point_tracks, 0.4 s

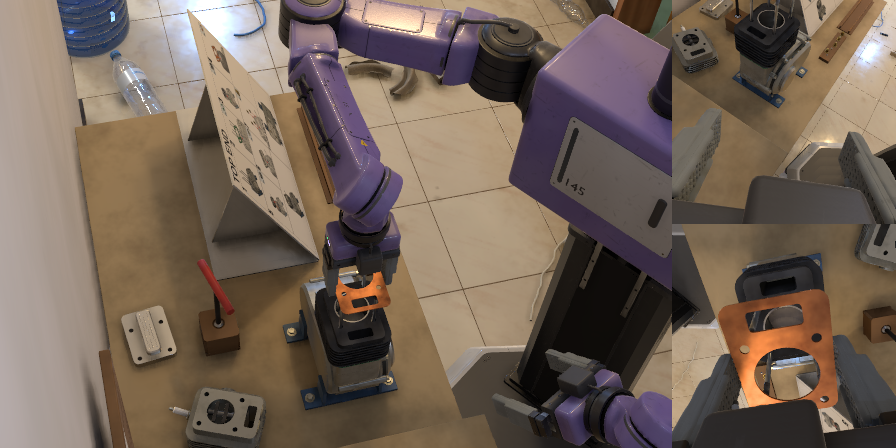R 32 79 1537, -4 59 81, -97 18 -18, 73. L 256 210 1400, -56 -15 82, 75 -51 42, 94. Base. Camera 1592, 5 -59 -80
0: (362.5, 229.2, 1.440)
1: (388.1, 271.3, 1.545)
2: (326.3, 283.5, 1.528)
10: (597.9, 408.8, 1.302)
11: (557.5, 358.0, 1.424)
12: (499.3, 407.1, 1.376)
base: (0.000, 0.000, 0.000)

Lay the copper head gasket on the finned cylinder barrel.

0: (362.3, 233.0, 1.443)
1: (386.5, 275.1, 1.548)
2: (327.6, 286.8, 1.532)
10: (597.9, 409.0, 1.302)
11: (557.5, 358.0, 1.424)
12: (499.2, 407.2, 1.376)
